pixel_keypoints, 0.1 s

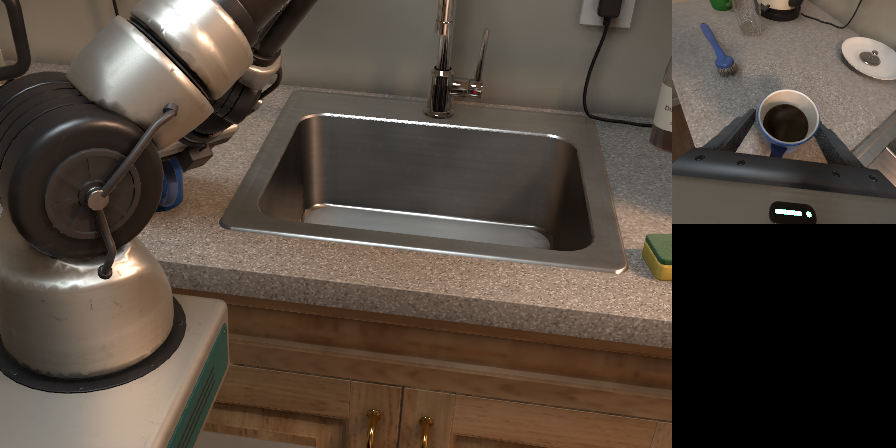R -260 -71 1205, -49 32 81, 76 -30 58, 103. Camera 766, 3 -86 -50

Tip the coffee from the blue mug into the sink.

R343371500286435510339411491
